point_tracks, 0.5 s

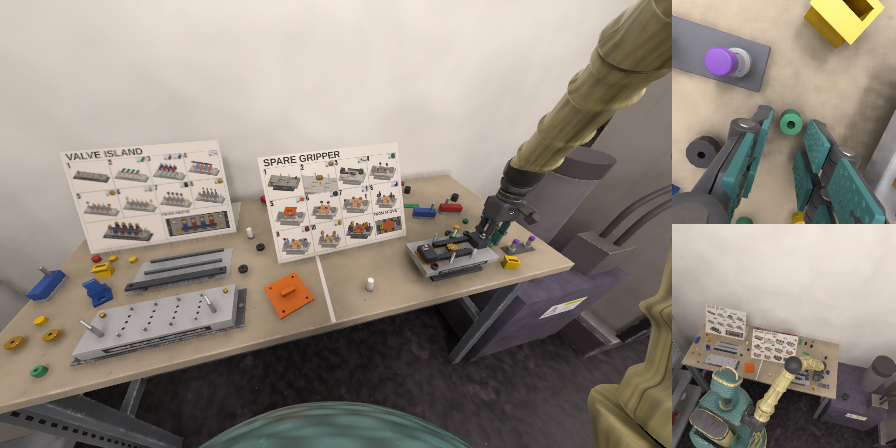R 479 44 713, 0 78 63, -97 16 -19, 30. Base. Camera 502, 0 -78 -63
0: (503.2, 205.7, 0.638)
1: (492.1, 235.6, 0.717)
2: (478.9, 238.2, 0.708)
base: (0.000, 0.000, 0.000)

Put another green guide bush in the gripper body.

0: (504.2, 204.1, 0.634)
1: (489.0, 235.1, 0.711)
2: (483.7, 236.2, 0.707)
